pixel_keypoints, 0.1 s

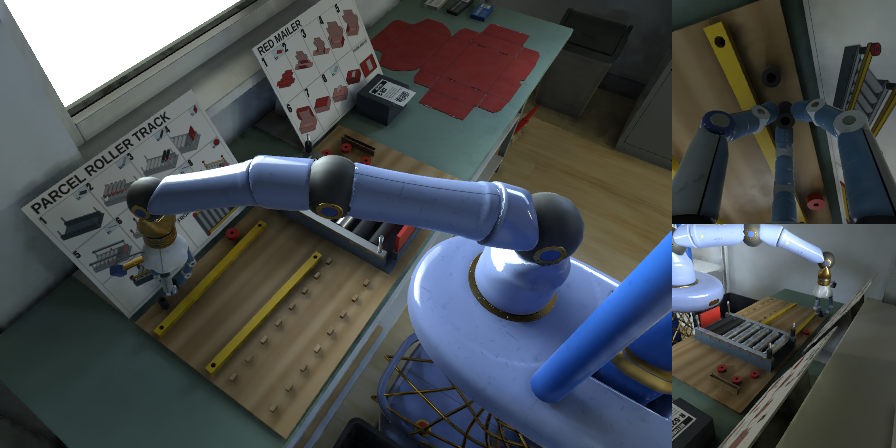R -343 124 976, -10 67 74, -17 -74 65, 13, tips 0 -14 146, 14 8 146, -12 7 146. Base. Camera 900, 0 -61 -79

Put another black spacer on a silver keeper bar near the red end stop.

R331522484340583490341571481t500504498i496498498m504498498
